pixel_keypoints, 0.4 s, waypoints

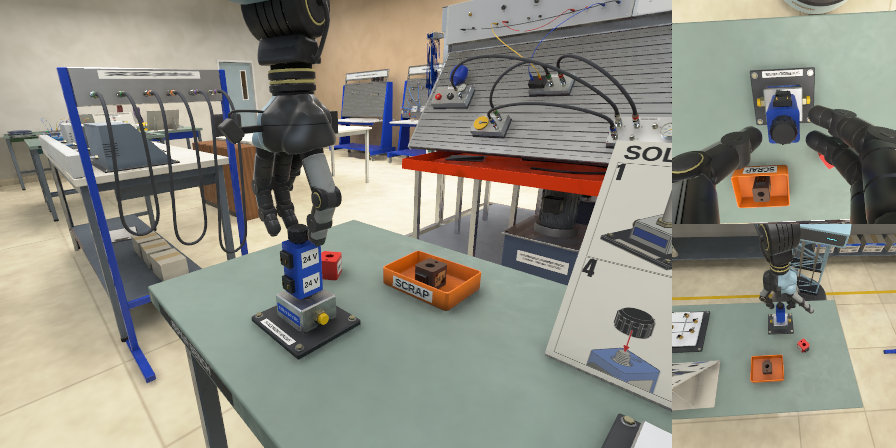R -48 -2 529, 4 94 33, -58 -25 78, 48, tips 0 -37 175, 30 35 178, 0 35 177, -30 125 157. Camera 1135, -4 -94 -33

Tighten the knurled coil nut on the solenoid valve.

R456370507487496543439494472t500500500i500500500m500500500r500500500
